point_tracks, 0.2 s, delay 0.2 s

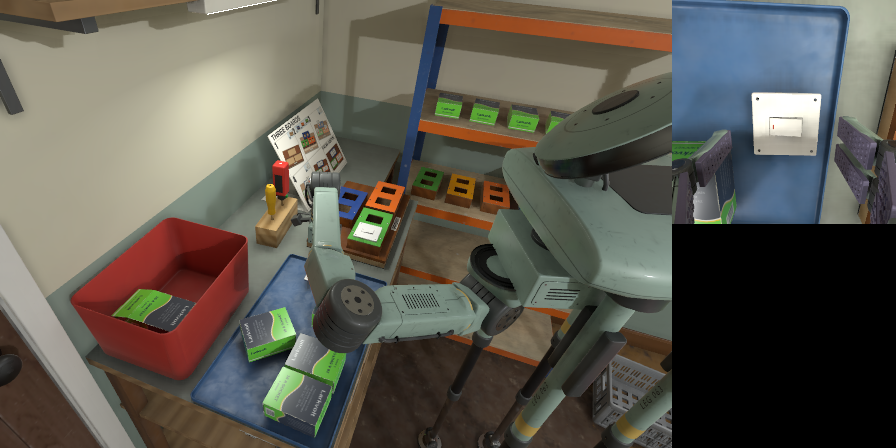R -42 106 1037, -7 80 60, 30 -56 77, 93. Base. Camera 788, 6 -80 -60
0: (321.7, 226.9, 0.965)
1: (312.6, 274.7, 0.993)
2: (326.3, 248.7, 1.081)
base: (0.000, 0.000, 0.000)

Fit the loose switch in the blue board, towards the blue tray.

0: (321.4, 228.7, 0.969)
1: (312.7, 276.3, 0.998)
2: (326.5, 250.1, 1.085)
